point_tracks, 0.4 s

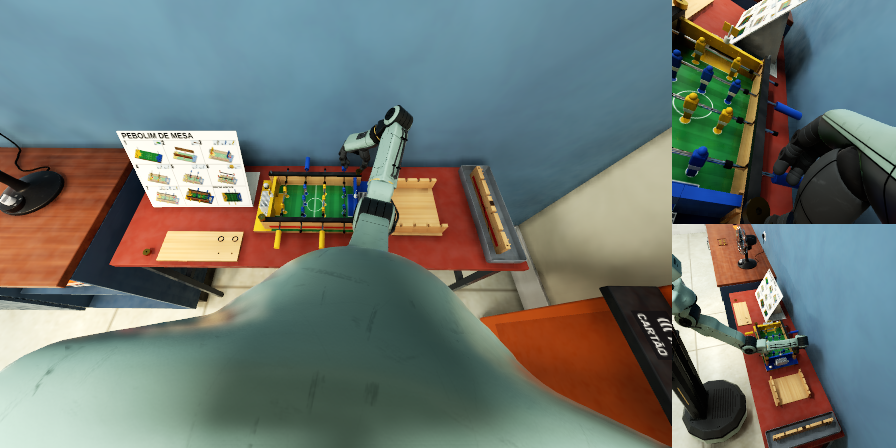R 73 -240 915, 0 46 89, -93 -34 18, 44, tips 15 22 149, 31 86 150, 8 85 150, -13 48 79. Base. Head 10 62. Camera 807, 0 -47 -88
0: (355.2, 141.1, 0.808)
1: (360.2, 166.5, 0.909)
2: (345.5, 161.9, 0.920)
3: (0.015, 0.022, 0.149)
4: (0.031, 0.086, 0.150)
5: (0.008, 0.085, 0.150)
6: (-0.013, 0.048, 0.079)
base: (0.000, 0.000, 0.000)
head: (0.173, 1.083)

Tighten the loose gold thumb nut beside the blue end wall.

0: (355.7, 142.1, 0.806)
1: (360.2, 167.4, 0.907)
2: (346.5, 163.1, 0.918)
3: (0.026, 0.027, 0.149)
6: (-0.013, 0.049, 0.079)
head: (0.174, 1.083)
